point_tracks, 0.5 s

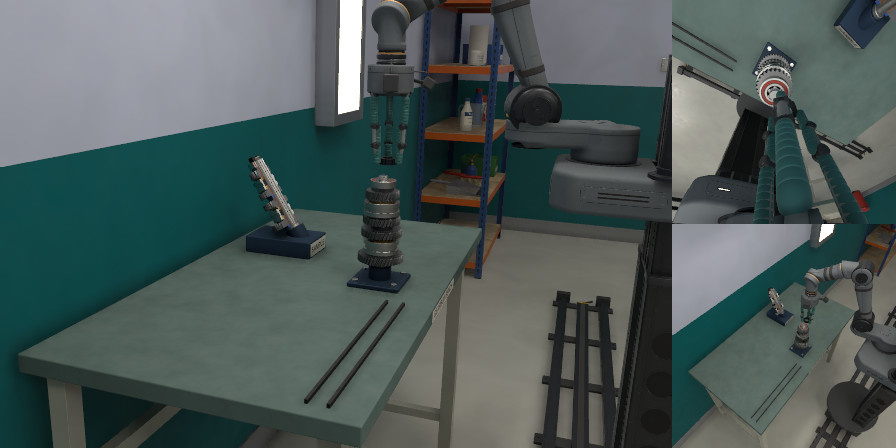R 115 -150 1493, -1 97 25, -83 -15 54, 38. Base. Camera 516, 2 -97 -25
0: (388.9, 100.5, 1.463)
1: (398.5, 156.6, 1.477)
2: (375.7, 154.1, 1.508)
base: (0.000, 0.000, 0.000)

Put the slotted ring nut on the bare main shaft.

0: (384.9, 109.3, 1.449)
1: (392.7, 165.6, 1.466)
2: (373.1, 163.4, 1.491)
